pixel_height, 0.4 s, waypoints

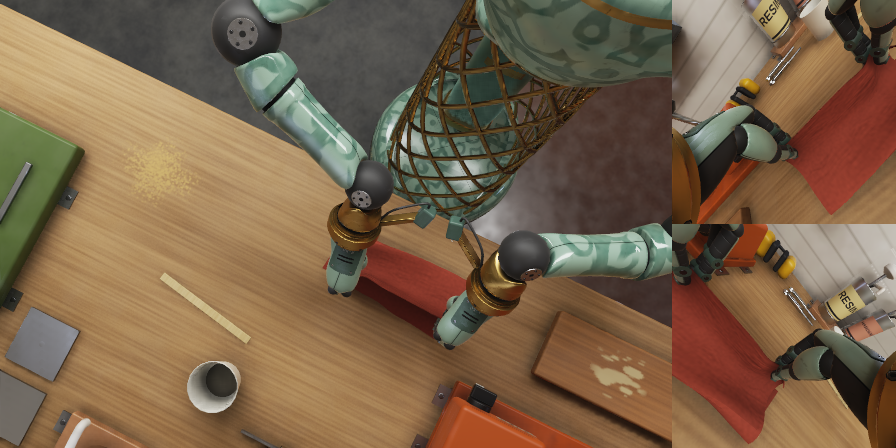R 10 888 32, 1 100 0, -37 0 -93, 0, tips 12 36 106, 19 44 106, 5 43 108. L 145 885 -33, -1 100 0, 49 0 87, 0, tips 12 -33 106, 17 -44 106, 5 -42 107. Camera 936, -1 99 11, 100 1 0

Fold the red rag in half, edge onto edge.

R345272046500500500500t502519493i497486494m499491495 L444319049500500500500t502482493i499512495m500509495
